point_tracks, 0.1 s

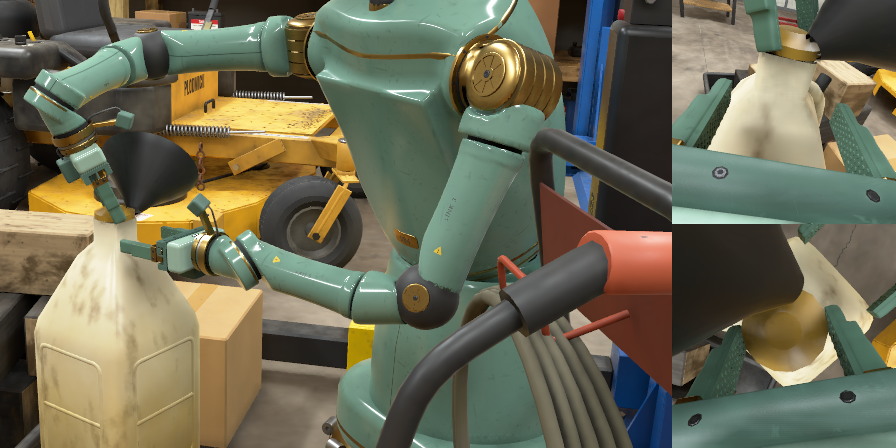R -372 -25 1544, 34 84 43, 41 28 -87, 66. L -308 26 1518, -83 -14 53, 55 -22 80, 82. Camera 1054, 4 -96 -29
0: (79.3, 145.5, 1.492)
1: (107.0, 201.5, 1.581)
2: (117.4, 215.3, 1.507)
10: (202.6, 250.0, 1.454)
11: (168.9, 231.4, 1.559)
12: (124.3, 246.2, 1.477)

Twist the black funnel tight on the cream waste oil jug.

0: (79.3, 145.4, 1.492)
1: (107.6, 202.3, 1.576)
2: (116.8, 214.4, 1.511)
10: (201.1, 249.4, 1.456)
11: (167.5, 230.8, 1.561)
12: (122.9, 245.6, 1.479)
